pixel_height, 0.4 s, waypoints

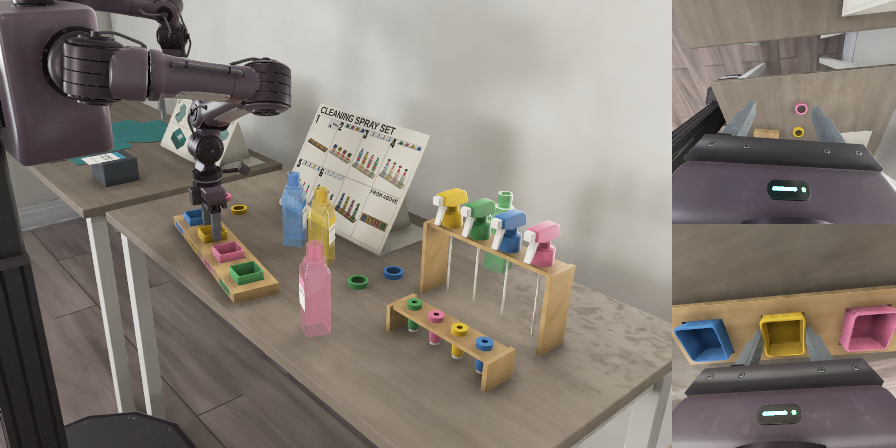R -298 638 1436, 0 100 0, 47 0 -88, 57. L -437 442 1802, 0 100 0, 88 0 47, 80. Base. Camera 679, 0 40 92, 100 0 0

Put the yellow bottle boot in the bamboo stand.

R211230040500500500522 L179112236 B500500500
